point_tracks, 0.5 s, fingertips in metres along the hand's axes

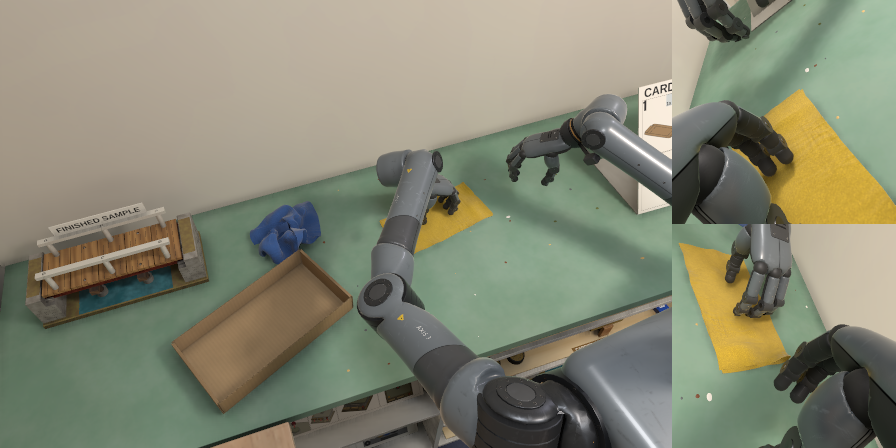R 455 -110 1255, 7 63 77, -92 -25 29, 50, tips 17 14 124, 27 80 125, 6 80 125, -16 80 121. L 243 -25 1299, 8 63 77, -88 40 -24, 56, tips 17 -11 124, 27 -83 125, 6 -83 124, -16 -83 121. Camera 1027, -7 -63 -77
0: (541.0, 137.2, 1.163)
1: (545.0, 179.3, 1.245)
2: (514.3, 172.6, 1.265)
3 thumb: (0.017, 0.014, 0.124)
4 index: (0.027, 0.080, 0.125)
5 middle: (0.006, 0.080, 0.125)
6 ring: (-0.016, 0.080, 0.121)
10: (438.9, 178.0, 1.206)
11: (422.2, 218.8, 1.290)
12: (448.4, 206.3, 1.308)
13 thumb: (0.017, -0.011, 0.124)
14 index: (0.027, -0.083, 0.125)
15 middle: (0.006, -0.083, 0.124)
16 ring: (-0.016, -0.083, 0.121)

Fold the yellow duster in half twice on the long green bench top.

0: (541.1, 137.2, 1.163)
1: (545.0, 179.3, 1.245)
2: (514.3, 172.6, 1.266)
3 thumb: (0.017, 0.013, 0.124)
10: (438.3, 181.6, 1.216)
11: (421.6, 221.9, 1.300)
12: (447.9, 209.4, 1.318)
14 index: (0.027, -0.083, 0.124)
15 middle: (0.006, -0.084, 0.125)
